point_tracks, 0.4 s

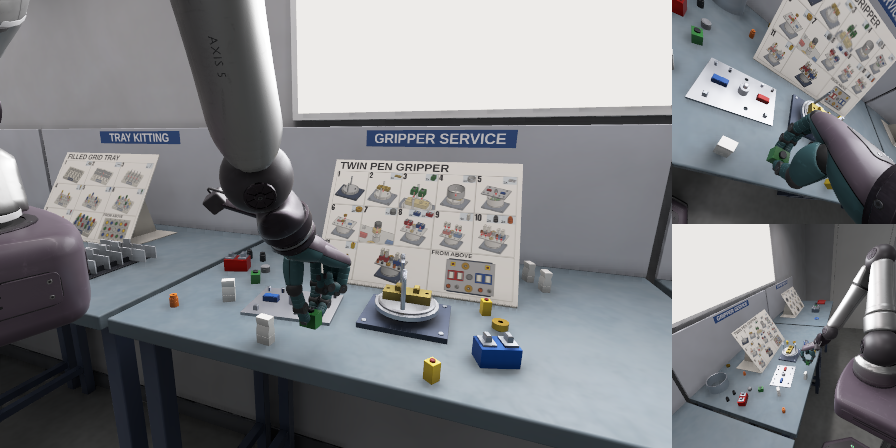R -37 128 522, 0 97 23, 52 -19 83, 14, tips 14 32 124, 22 60 126, 7 61 124, -10 40 59, -21 40 53. Base. Camera 311, 1 -97 -23
0: (308.7, 231.2, 0.495)
1: (302.8, 314.6, 0.508)
2: (316.2, 305.6, 0.536)
3: (0.014, 0.032, 0.124)
4: (0.022, 0.060, 0.126)
5: (0.007, 0.061, 0.124)
6: (-0.010, 0.040, 0.059)
7: (-0.021, 0.040, 0.053)
base: (0.000, 0.000, 0.000)

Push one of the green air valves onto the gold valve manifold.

0: (345.1, 184.3, 0.505)
1: (329.7, 263.8, 0.528)
2: (340.3, 262.1, 0.541)
3: (0.020, 0.068, 0.107)
4: (0.020, 0.040, 0.117)
5: (0.005, 0.045, 0.116)
6: (-0.011, 0.042, 0.056)
7: (-0.021, 0.041, 0.052)
